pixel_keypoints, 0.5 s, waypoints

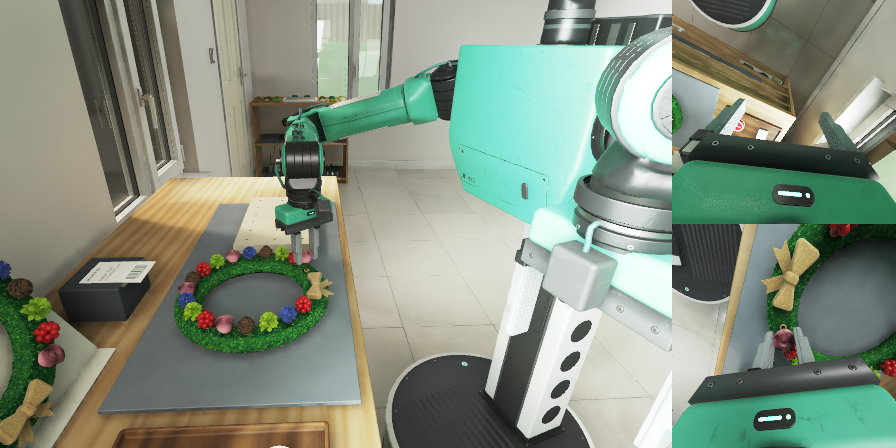R -65 67 811, 0 90 43, -79 26 -55, 28. L 191 115 303, 0 90 43, 35 40 -84, 110. Base. Camera 485, 1 -90 -43

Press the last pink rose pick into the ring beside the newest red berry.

R467476506473550496465554516 L786512500 B500500500
